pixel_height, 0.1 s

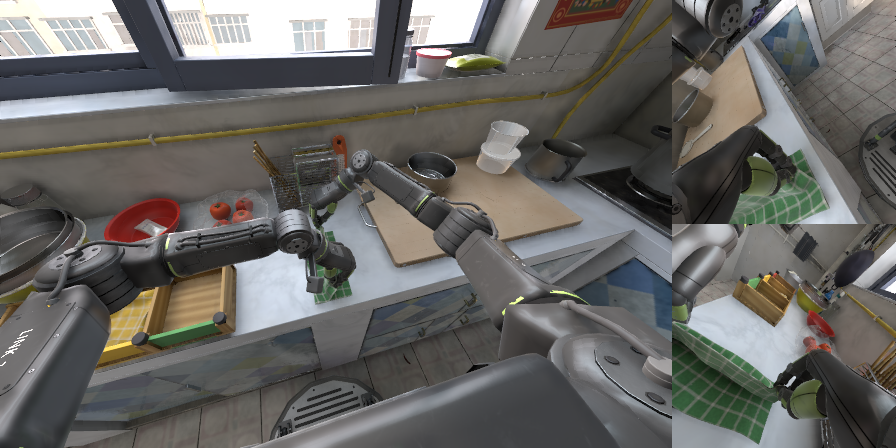R -46 517 471, -14 99 -4, -97 -14 -22, 0, tips 18 52 120, 24 59 126, 5 40 118, -10 43 56, -22 42 51. L -2 525 273, -14 99 -4, -95 -14 -29, 0, tips 12 -42 124, 23 -47 124, 6 -51 126, -10 -43 56, -22 -42 51. Base. Head -15 48. Camera 599, 0 74 67, 100 0 0

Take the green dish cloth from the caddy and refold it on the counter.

R324223069500500503500t502520488i496478491m500499499r500500500l500500500 L338282062500500502500t508465481i495514493m499518489r500500500l500500500 B500500500 E499500
